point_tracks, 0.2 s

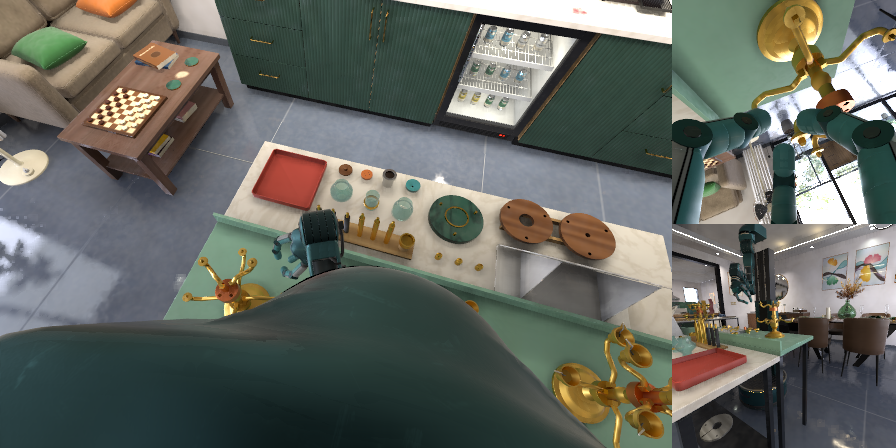R -127 94 737, -62 42 66, -66 18 -73, 24, tips 0 -20 153, 18 10 152, -18 10 152. Base. Camera 1719, 0 -46 -89
0: (311.5, 242.0, 0.657)
1: (291.4, 257.7, 0.753)
2: (277.7, 262.4, 0.721)
3: (0.000, -0.020, 0.153)
4: (0.018, 0.010, 0.152)
5: (-0.018, 0.010, 0.152)
base: (0.000, 0.000, 0.000)

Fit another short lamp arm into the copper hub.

0: (320.0, 246.4, 0.663)
1: (299.8, 259.9, 0.761)
2: (285.4, 262.4, 0.731)
3: (0.000, -0.021, 0.153)
4: (0.018, 0.011, 0.152)
